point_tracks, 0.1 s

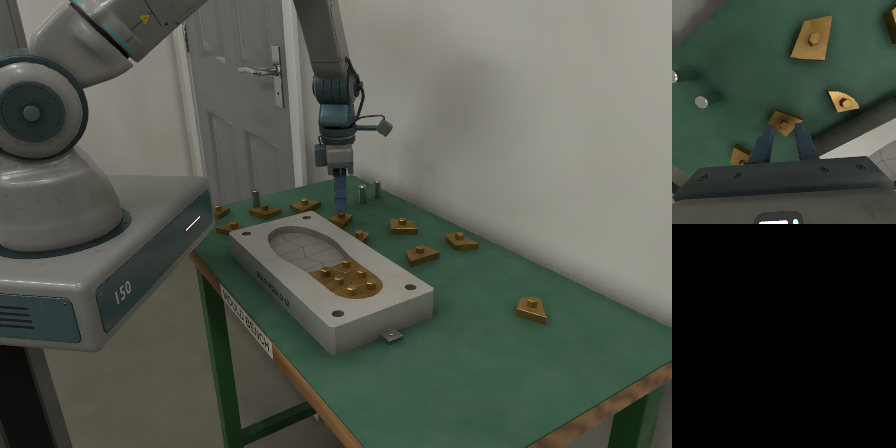R 9 -44 1104, 4 91 40, 4 40 -91, 30. Base. Camera 1231, -4 -91 -40
0: (337.4, 140.5, 1.055)
1: (339.0, 195.8, 1.127)
2: (340.3, 205.2, 1.081)
base: (0.000, 0.000, 0.000)

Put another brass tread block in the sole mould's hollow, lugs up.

0: (337.2, 146.3, 1.060)
1: (338.7, 201.0, 1.131)
2: (340.0, 210.6, 1.085)
